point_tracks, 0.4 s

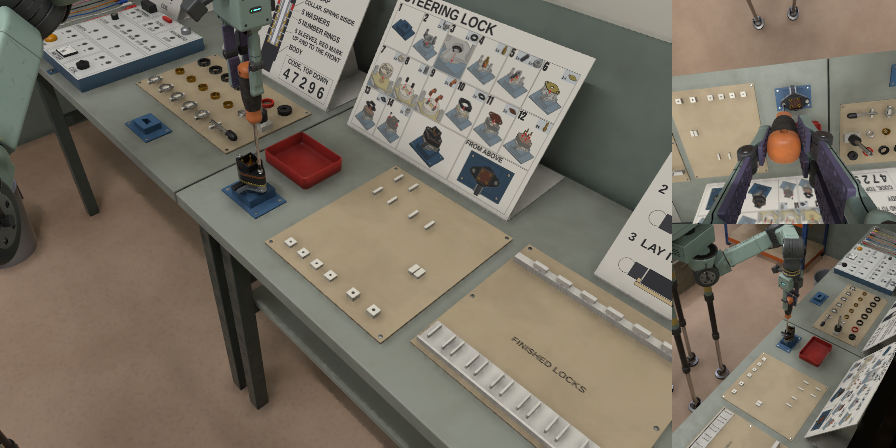R -134 -226 878, 0 74 68, -58 -55 60, 31. Base. Camera 682, 0 -73 -68
0: (239.8, -0.7, 0.797)
1: (256.5, 83.8, 0.862)
2: (240.4, 70.6, 0.893)
base: (0.000, 0.000, 0.000)

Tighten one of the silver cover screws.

0: (239.7, 0.3, 0.797)
1: (249.0, 84.6, 0.863)
2: (248.5, 71.4, 0.893)
